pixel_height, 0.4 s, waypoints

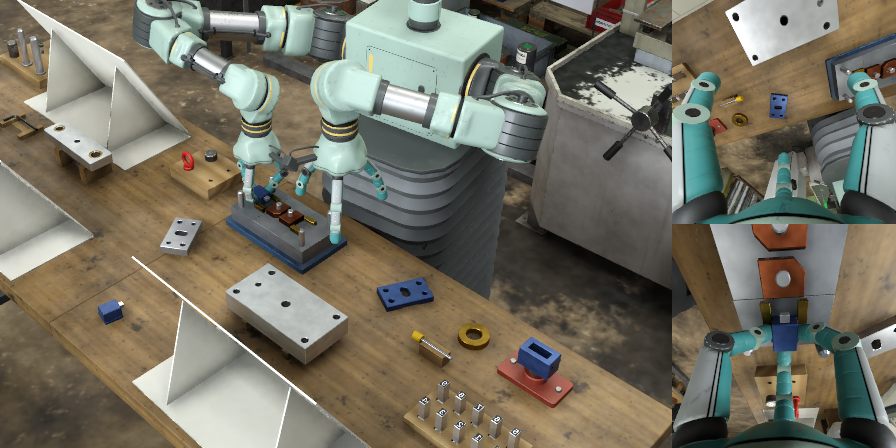R -154 1173 1560, -3 100 1, -97 -2 -23, 25, tips 0 -21 145, 19 12 146, -15 9 146. L 12 992 1277, 0 100 0, -82 0 57, 142, tips 0 82 147, 71 -41 147, -71 -41 147. Camera 1243, 0 63 78, 100 -1 0

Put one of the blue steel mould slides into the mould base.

R260191071499499499485t500508497i488488493m506498497 L339204250500500500500
